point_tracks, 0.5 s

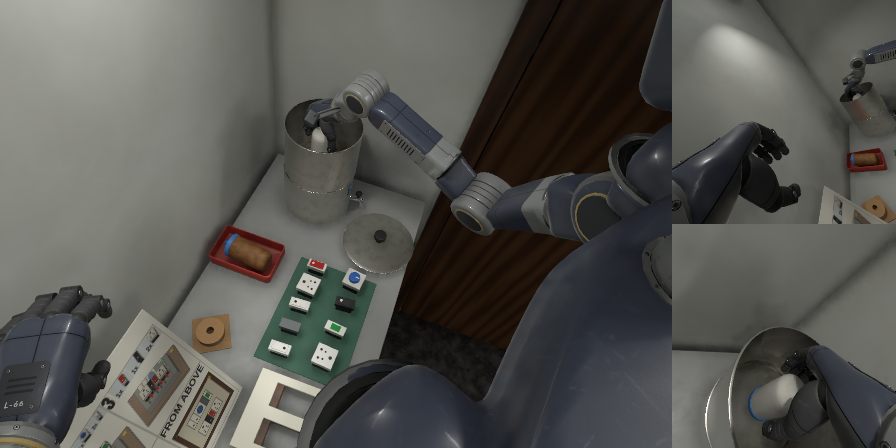R -37 -196 994, -9 58 81, -55 -70 44, 73, tips 15 2 124, 21 91 126, 4 91 126, -13 91 122, -28 93 108. L -250 123 444, -17 9 98, 10 99 -7, 43, tips 15 -18 124, 21 -76 125, 4 -76 125, -13 -77 122, -27 -79 110. Base. Camera 1638, 9 -58 -81
0: (322.4, 98.5, 0.897)
1: (330.2, 152.6, 0.974)
2: (308.9, 128.1, 1.015)
3: (0.015, 0.002, 0.124)
4: (0.021, 0.091, 0.126)
5: (0.004, 0.091, 0.126)
6: (-0.013, 0.091, 0.122)
7: (-0.028, 0.093, 0.108)
10: (38.2, 368.0, 0.326)
11: (99.7, 370.0, 0.442)
12: (96.1, 309.3, 0.446)
13: (0.015, -0.018, 0.124)
14: (0.021, -0.076, 0.125)
15: (0.004, -0.076, 0.125)
16: (-0.013, -0.077, 0.122)
17: (-0.027, -0.079, 0.110)
base: (0.000, 0.000, 0.000)

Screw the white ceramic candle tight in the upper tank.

0: (323.1, 98.7, 0.896)
1: (336.2, 149.4, 0.981)
2: (303.8, 131.7, 1.006)
3: (0.016, 0.002, 0.124)
10: (38.1, 368.2, 0.326)
11: (99.6, 370.1, 0.442)
12: (96.1, 309.4, 0.446)
